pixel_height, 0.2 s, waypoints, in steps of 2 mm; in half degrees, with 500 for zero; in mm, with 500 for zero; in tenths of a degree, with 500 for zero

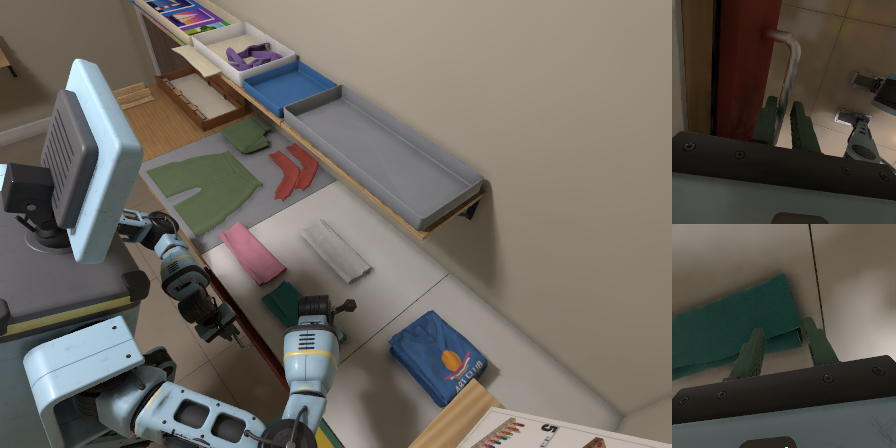R 12 997 459, 16 98 14, 64 0 -77, 46. L -285 1138 529, 30 95 7, -73 27 -63, 18. Base. Camera 1831, 3 75 66, 100 -3 0

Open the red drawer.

R327337417500501500500 L229335346498501503499 B500500500
